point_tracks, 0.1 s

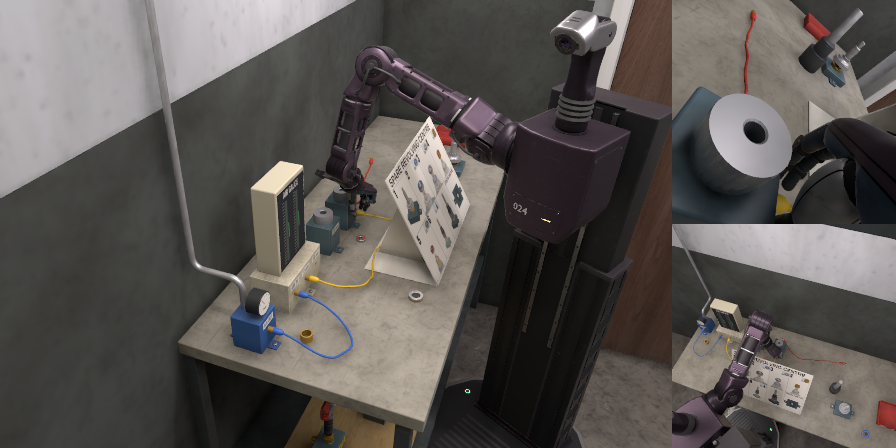R 64 -41 1575, 0 84 55, 62 -43 66, 26, tips 12 20 105, 20 58 105, 5 59 106, -8 34 54, -18 33 49. Base. Camera 878, 1 -84 -54
0: (358.9, 170.6, 1.510)
1: (353.0, 211.9, 1.560)
2: (362.7, 205.1, 1.591)
3: (0.012, 0.020, 0.105)
4: (0.020, 0.058, 0.105)
5: (0.005, 0.059, 0.106)
6: (-0.008, 0.034, 0.054)
7: (-0.018, 0.033, 0.049)
base: (0.000, 0.000, 0.000)

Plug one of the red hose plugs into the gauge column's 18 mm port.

0: (359.9, 158.8, 1.491)
1: (353.4, 201.1, 1.540)
2: (362.9, 194.6, 1.571)
5: (0.005, 0.060, 0.106)
6: (-0.009, 0.034, 0.054)
7: (-0.017, 0.033, 0.050)
